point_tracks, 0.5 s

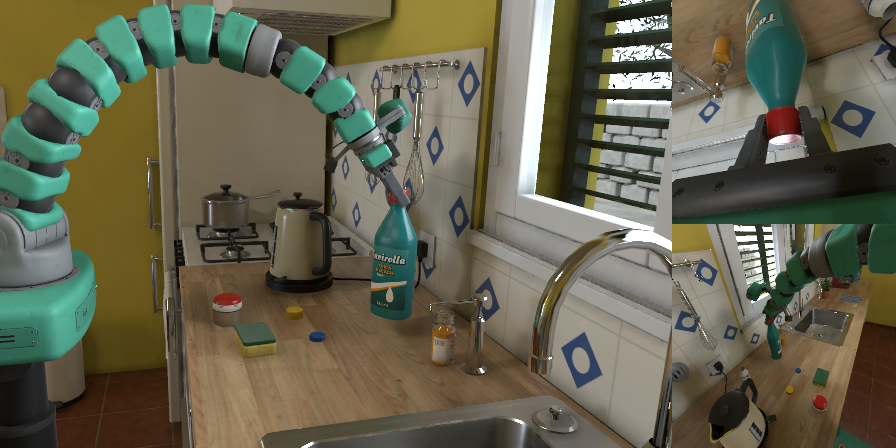R 130 -52 1184, 53 81 25, -15 -20 97, 35. Camera 496, 3 -98 -22
0: (368.8, 147.2, 1.154)
1: (402.7, 199.6, 1.157)
2: (395.8, 195.3, 1.210)

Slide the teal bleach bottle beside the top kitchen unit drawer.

0: (405.5, 152.8, 1.204)
1: (435.7, 200.3, 1.230)
2: (432.2, 198.7, 1.249)
